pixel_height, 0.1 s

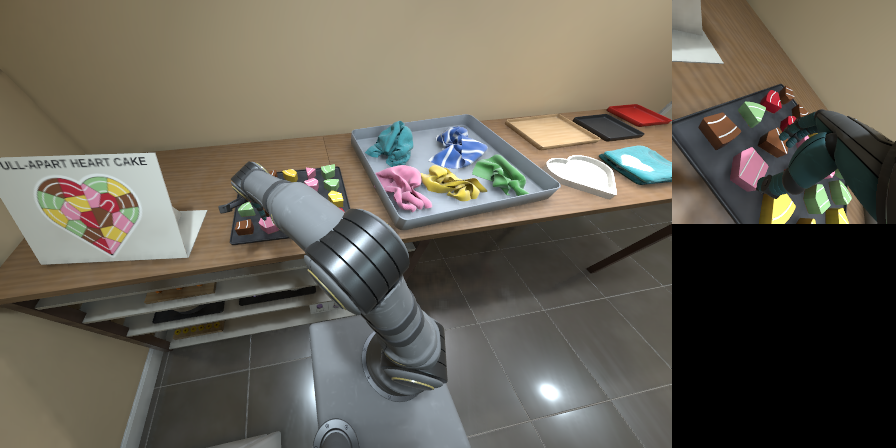R -216 492 443, 0 100 0, -33 0 94, 53, tips 13 6 105, 18 72 105, 3 72 105. Base. Head -10 52. Camera 596, 0 79 62, 100 0 0

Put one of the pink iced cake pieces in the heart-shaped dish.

R262208099500500500501t500500500i500500500m500500500
